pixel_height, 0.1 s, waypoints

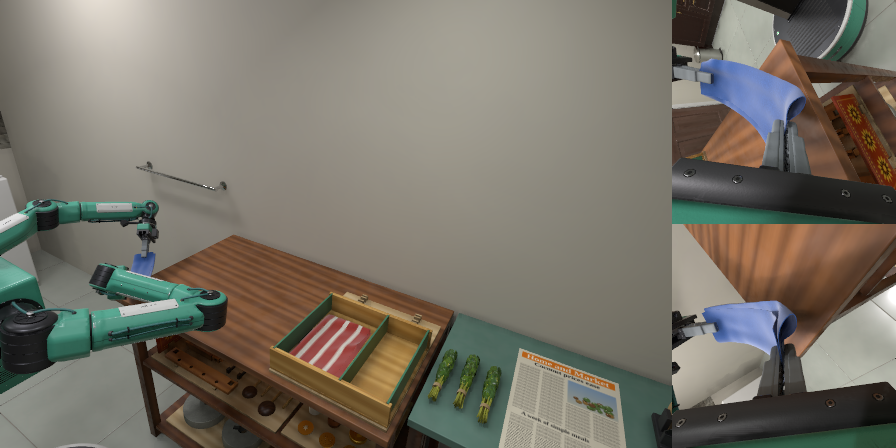R -711 822 1181, -14 66 74, 12 75 -65, 3. L -754 821 1412, 14 67 -73, -12 74 66, 3. Base. Camera 912, 2 41 91, 100 -5 0

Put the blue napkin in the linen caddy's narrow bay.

R123280113495507499499 L143248113506507501499 B500500500
